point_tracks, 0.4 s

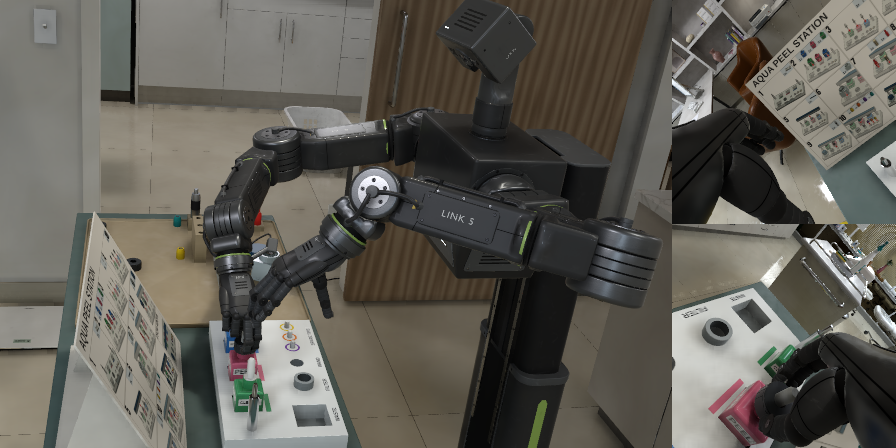R -151 196 1376, -11 91 39, 37 40 -84, 26, tips 12 18 105, 19 57 105, 5 57 105, -9 36 47, -18 36 43. L -59 118 1105, -11 91 39, 97 0 25, 81, tips 13 10 103, 18 -89 104, 3 -90 105, -11 -90 102, -24 -88 86. Base. Camera 836, 11 -91 -39
0: (249.3, 276.9, 1.329)
1: (240.5, 333.9, 1.395)
2: (248.1, 348.5, 1.357)
3: (0.012, 0.018, 0.105)
4: (0.019, 0.057, 0.105)
5: (0.005, 0.057, 0.105)
6: (-0.009, 0.036, 0.047)
7: (-0.018, 0.036, 0.043)
10: (299.0, 229.6, 1.058)
11: (327.5, 310.7, 1.118)
12: (253.5, 312.4, 1.093)
13: (0.013, 0.010, 0.103)
14: (0.018, -0.089, 0.104)
15: (0.003, -0.090, 0.105)
16: (-0.011, -0.090, 0.102)
17: (-0.024, -0.088, 0.086)
base: (0.000, 0.000, 0.000)

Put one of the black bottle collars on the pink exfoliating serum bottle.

0: (249.2, 277.6, 1.329)
1: (247.6, 337.2, 1.390)
2: (240.9, 346.2, 1.363)
3: (0.013, 0.035, 0.100)
4: (0.018, 0.049, 0.103)
5: (0.005, 0.049, 0.103)
6: (-0.009, 0.037, 0.047)
7: (-0.018, 0.035, 0.043)
10: (299.2, 229.5, 1.058)
11: (327.7, 310.6, 1.118)
12: (253.6, 312.3, 1.093)
